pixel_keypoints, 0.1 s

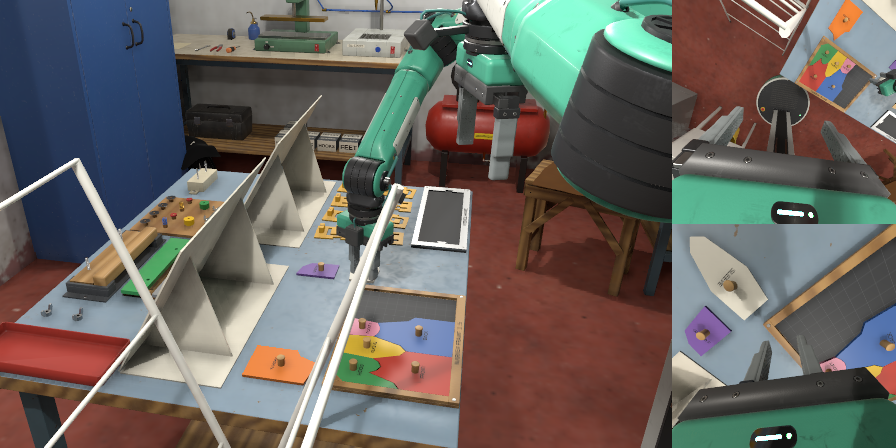R 58 96 1302, 0 89 45, 77 28 -57, 36. L 176 -89 763, 0 89 45, -13 -45 89, 110. Base. Camera 735, 0 -89 -45

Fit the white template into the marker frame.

R528473538517542536538554537 L654240500 B500500500
